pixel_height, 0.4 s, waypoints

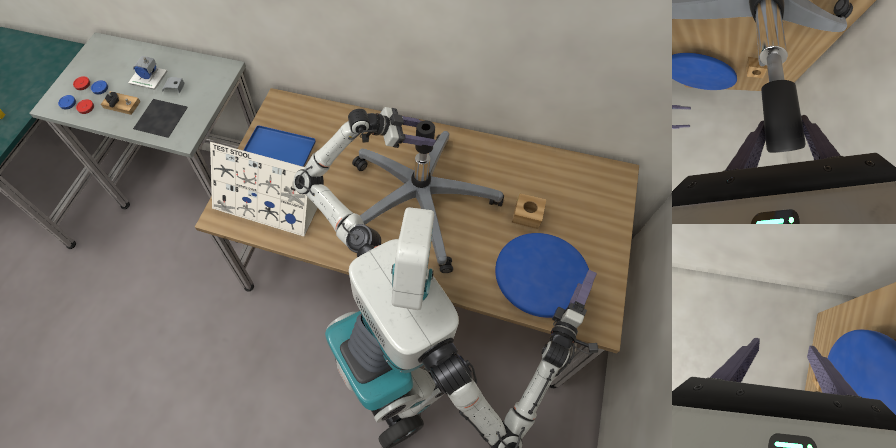R 629 1538 636, 52 0 85, 0 100 0, 90. L 183 1379 1119, 87 47 12, -14 0 99, 62. Base. Camera 1806, -8 87 50, 100 9 0

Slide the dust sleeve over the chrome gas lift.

R585281267 L426144367500500500490 B500500500
